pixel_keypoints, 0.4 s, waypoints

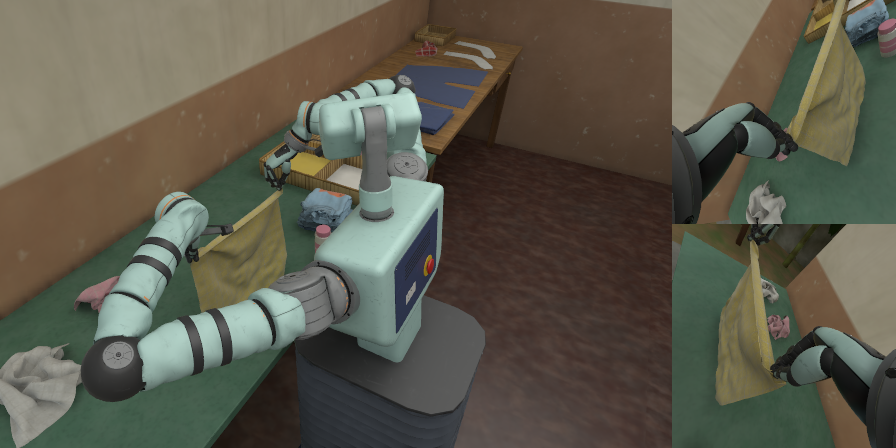R -150 -99 1272, -2 80 60, -96 16 -24, 0, tips 10 37 104, 18 38 104, 4 42 106. L -308 72 1048, -2 80 60, 42 55 -72, 0, tips 11 -47 100, 17 -34 102, 3 -40 105. Base. Camera 1016, 2 -80 -60

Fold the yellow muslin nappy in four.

R429390521437448521428449519t507527486i497482490m501487492 L338489526349557525347549525t504483489i497513492m501509495 B500501500
